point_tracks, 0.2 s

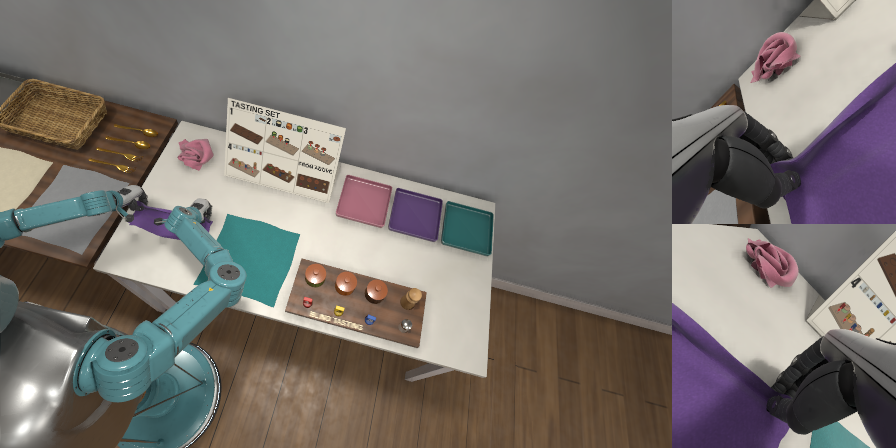R -473 -17 1322, -9 44 89, 23 -86 45, 0, tips 16 42 122, 20 56 125, 4 55 123. L -694 -61 1321, -10 44 89, -23 86 -45, 0, tips 16 -43 122, 21 -57 125, 5 -54 123. Base. Camera 2051, 10 -45 -89
0: (194.4, 201.5, 1.215)
1: (201.6, 220.6, 1.318)
2: (203.8, 215.8, 1.327)
3: (0.016, 0.042, 0.122)
4: (0.020, 0.056, 0.125)
5: (0.004, 0.055, 0.123)
10: (127.1, 188.2, 1.214)
11: (139.3, 208.3, 1.316)
12: (141.9, 203.6, 1.325)
13: (0.016, -0.043, 0.122)
14: (0.021, -0.057, 0.125)
15: (0.005, -0.054, 0.123)
base: (0.000, 0.000, 0.000)

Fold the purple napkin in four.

0: (194.5, 201.7, 1.215)
1: (201.5, 221.2, 1.317)
2: (204.1, 215.3, 1.328)
3: (0.015, 0.035, 0.124)
4: (0.021, 0.059, 0.125)
5: (0.004, 0.060, 0.124)
10: (127.0, 188.2, 1.214)
11: (139.0, 208.8, 1.315)
12: (142.1, 203.1, 1.326)
13: (0.015, -0.034, 0.124)
14: (0.021, -0.060, 0.125)
15: (0.005, -0.059, 0.125)
